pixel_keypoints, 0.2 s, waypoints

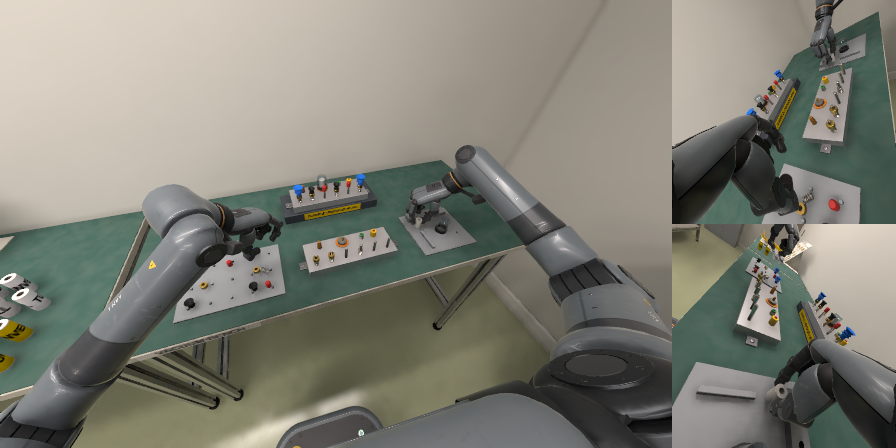R 261 -15 720, -4 71 70, -99 -13 8, 8, tips 17 26 124, 24 57 125, 6 44 75, -13 40 66. L -172 53 538, 3 68 73, -45 66 -60, 17, tips 17 -23 107, 26 -70 109, 6 -44 75, -13 -40 66. Base. Head -14 45. Camera 534, 0 -71 -71

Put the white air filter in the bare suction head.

R588440471578488475572487475t501509498i499491496m500500497r500500497 L387474466401539471412522472t500501500i500500500m500500500r500500500 B500500500
